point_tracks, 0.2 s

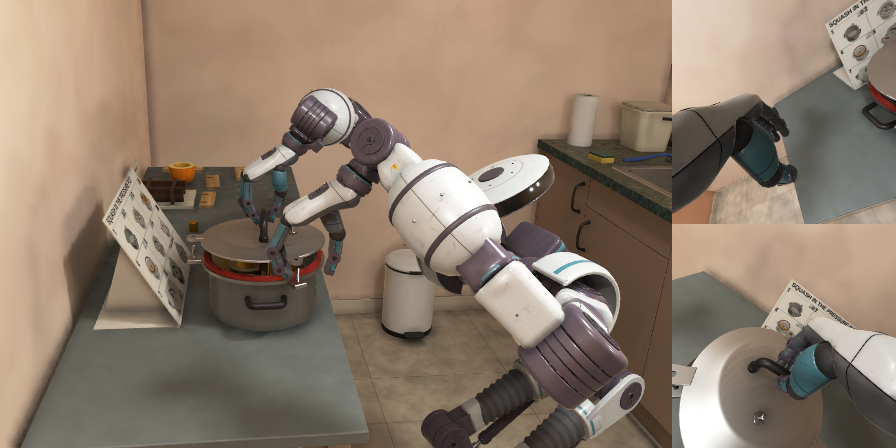R -169 -22 1561, -4 94 35, -99 1 -14, 10, tips 22 43 153, 33 73 154, 10 73 155. L -50 76 1196, -3 94 35, 98 -3 18, 55, tips 21 -20 153, 33 -96 154, 9 -96 154. Base. Camera 762, 4 -94 -34
0: (262.4, 164.0, 1.519)
1: (268.9, 213.6, 1.563)
2: (256.0, 213.8, 1.558)
3: (0.022, 0.043, 0.153)
4: (0.033, 0.073, 0.154)
5: (0.010, 0.073, 0.155)
10: (308.4, 201.6, 1.155)
11: (327.8, 264.3, 1.203)
12: (286.1, 266.2, 1.189)
13: (0.021, -0.020, 0.153)
14: (0.033, -0.096, 0.154)
15: (0.009, -0.096, 0.154)
base: (0.000, 0.000, 0.000)

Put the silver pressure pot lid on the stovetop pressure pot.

0: (262.4, 162.5, 1.517)
1: (266.8, 212.2, 1.561)
2: (258.2, 212.4, 1.558)
3: (0.024, 0.074, 0.140)
4: (0.031, 0.059, 0.149)
5: (0.008, 0.056, 0.146)
10: (309.2, 201.3, 1.154)
11: (328.5, 264.0, 1.203)
12: (286.8, 265.8, 1.189)
